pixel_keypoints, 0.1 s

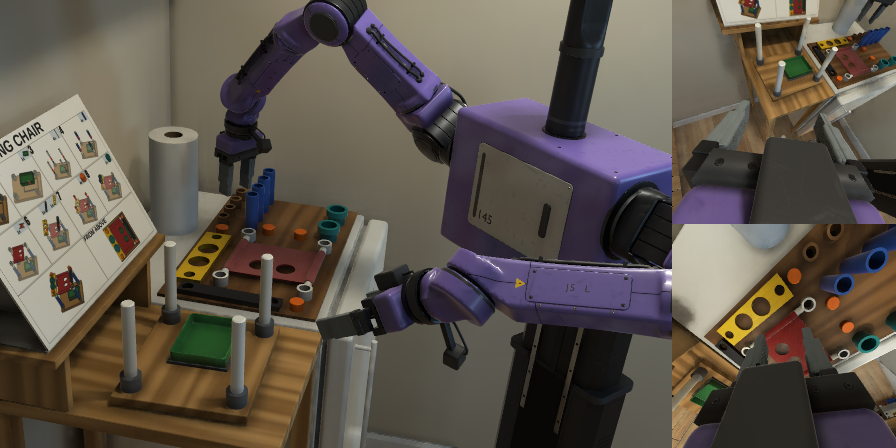R -219 -84 1767, -14 87 48, 63 -30 72, 50. L 23 123 1108, -65 23 72, 66 -28 69, 94. Base. Camera 1735, 7 -90 -44

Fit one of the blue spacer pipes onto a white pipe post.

R412358541397437541422428535 L579611500 B500500500
